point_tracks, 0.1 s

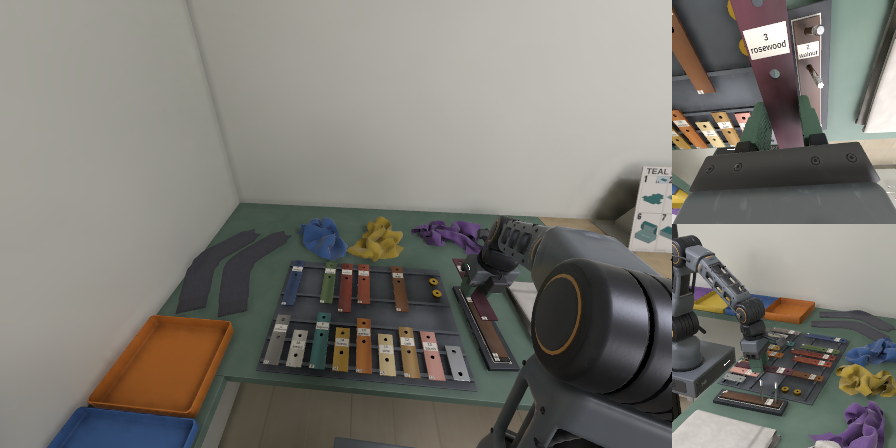R 347 160 626, 0 72 69, 100 2 -2, 35. Base. Camera 628, 0 -80 -59
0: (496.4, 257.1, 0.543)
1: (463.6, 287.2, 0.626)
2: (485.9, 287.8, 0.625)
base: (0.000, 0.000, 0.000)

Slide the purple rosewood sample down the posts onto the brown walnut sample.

0: (513.7, 262.8, 0.531)
1: (479.8, 293.2, 0.613)
2: (500.2, 293.5, 0.613)
